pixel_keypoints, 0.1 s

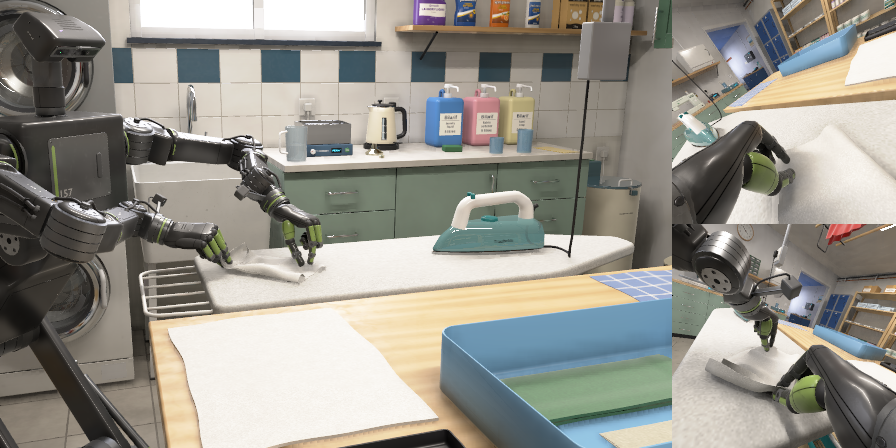R -249 82 1504, 54 73 43, 84 -39 -38, 0, tips 17 39 126, 16 54 126, 7 45 63, -10 43 56, -22 42 51. L -69 80 1523, 16 98 -7, -88 18 45, 1, tips 15 -35 125, 16 -58 125, 6 -44 74, -10 -40 66, -21 -39 60. Camera 462, 1 -97 -24

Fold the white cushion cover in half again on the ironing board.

R355495500385555500392551500t501520493i504480492m500500500r500500500l501499500 L460474501464552502474549500t499501500i500499500m500500500r500500499l500500501
